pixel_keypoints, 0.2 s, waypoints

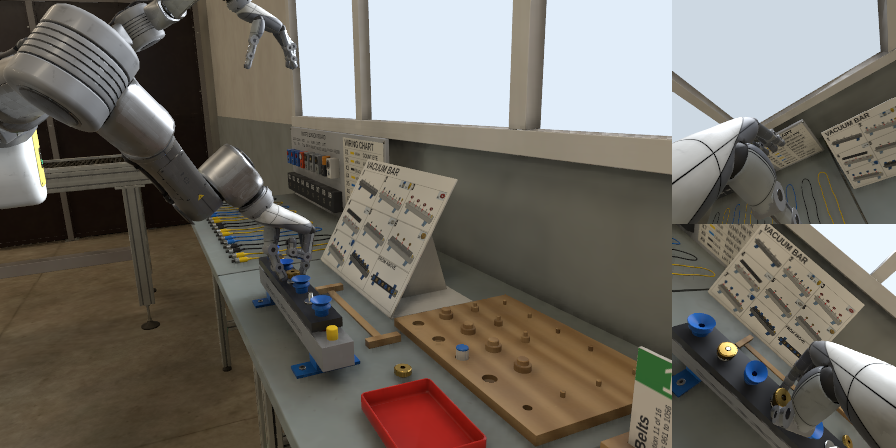R -84 92 967, 5 97 23, 88 -15 45, 11, tips 16 32 134, 16 70 136, 7 48 69, -11 45 61. L -163 -405 1278, 4 97 24, -84 17 -52, 104, tips 9 10 133, 25 -112 135, 6 -113 135, -11 -113 131. Camera 415, -5 -97 -24

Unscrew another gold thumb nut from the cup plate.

R451477499452571499459568500t500510498i502486496m500501499r500500500 L431183500412260500456259500
